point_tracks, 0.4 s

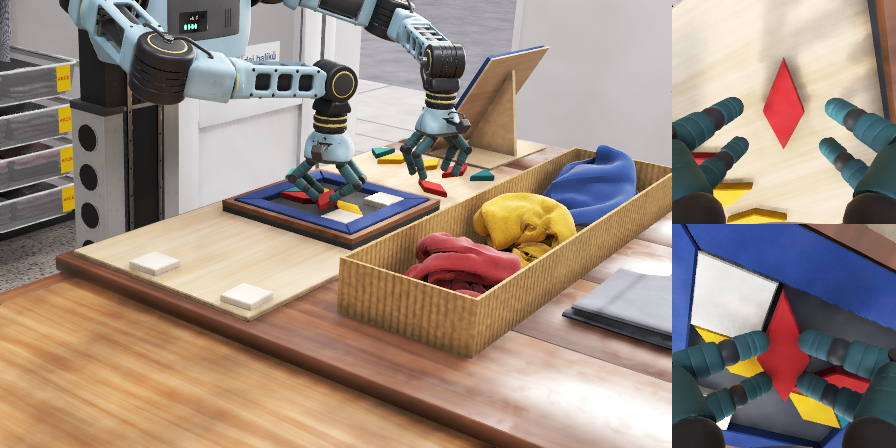R -17 -38 1742, -5 94 34, -97 -13 21, 18, tips 19 -17 109, 19 17 109, -19 17 109, -19 -17 109. L 194 -102 1930, -5 94 34, -87 12 -48, 60, tips 19 38 124, 19 -38 124, -19 -38 124, -19 38 124. Base. Camera 594, 5 -94 -34
0: (328.6, 136.6, 1.702)
1: (335.6, 203.0, 1.738)
2: (315.0, 200.4, 1.746)
3: (0.019, -0.017, 0.109)
4: (0.019, 0.017, 0.109)
5: (-0.019, 0.017, 0.109)
6: (-0.019, -0.017, 0.109)
10: (438.4, 112.1, 1.890)
11: (416.2, 173.3, 1.911)
12: (449.4, 169.5, 1.949)
13: (0.019, 0.038, 0.124)
14: (0.019, -0.038, 0.124)
15: (-0.019, -0.038, 0.124)
16: (-0.019, 0.038, 0.124)
base: (0.000, 0.000, 0.000)

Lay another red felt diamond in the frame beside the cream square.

0: (328.7, 143.4, 1.705)
1: (331.6, 209.0, 1.743)
2: (319.1, 207.4, 1.748)
3: (0.019, -0.013, 0.107)
4: (0.019, 0.009, 0.104)
5: (-0.019, 0.009, 0.104)
6: (-0.019, -0.010, 0.104)
10: (436.8, 126.3, 1.899)
11: (419.8, 186.4, 1.926)
12: (442.8, 183.6, 1.953)
13: (0.019, 0.026, 0.113)
14: (0.019, -0.025, 0.112)
15: (-0.019, -0.025, 0.112)
16: (-0.019, 0.025, 0.112)
